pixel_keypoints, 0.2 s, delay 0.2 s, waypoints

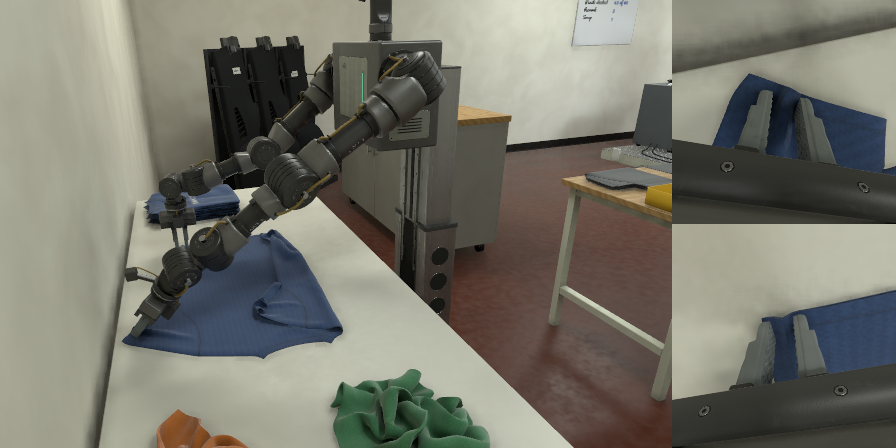R -519 70 1586, 2 93 36, 94 -14 30, 19. L -466 247 1121, -59 72 37, 12 -37 92, 23. Base. Camera 1446, -2 -93 -36

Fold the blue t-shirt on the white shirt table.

R342481502343532503352529501 L328603500308647496301658504 B500500500
